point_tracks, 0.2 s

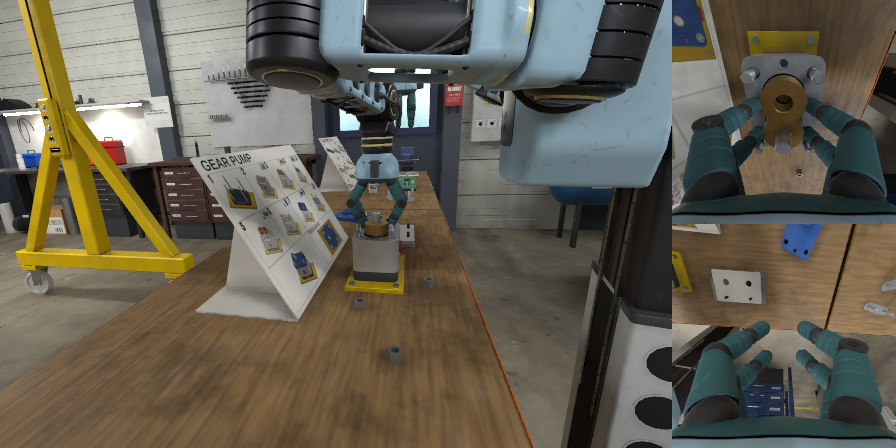R 206 -304 976, 5 96 27, 14 -27 95, 28, tips 19 -22 131, 19 22 131, -19 22 131, -19 -22 131. L 84 -8 659, 4 96 27, 97 2 -23, 40, tips 18 27 131, 19 -29 131, -19 -29 131, -19 28 131. Base. Camera 294, -5 -96 -27
0: (403.9, 78.2, 0.944)
1: (404.1, 121.3, 0.954)
2: (403.1, 121.7, 0.999)
3: (0.019, -0.022, 0.131)
4: (0.019, 0.022, 0.131)
5: (-0.019, 0.022, 0.131)
6: (-0.019, -0.022, 0.131)
10: (376.0, 158.7, 0.627)
11: (391.7, 219.2, 0.652)
12: (361.7, 218.7, 0.666)
13: (0.018, 0.027, 0.131)
14: (0.019, -0.029, 0.131)
15: (-0.019, -0.029, 0.131)
16: (-0.019, 0.028, 0.131)
base: (0.000, 0.000, 0.000)

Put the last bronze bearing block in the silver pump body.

0: (403.9, 78.2, 0.944)
1: (404.1, 121.3, 0.954)
2: (403.1, 121.6, 0.999)
5: (-0.019, 0.021, 0.131)
10: (376.3, 162.1, 0.628)
11: (388.1, 222.4, 0.655)
12: (365.5, 221.9, 0.665)
13: (0.019, 0.007, 0.124)
14: (0.019, 0.005, 0.117)
15: (-0.019, 0.005, 0.117)
16: (-0.019, -0.004, 0.119)
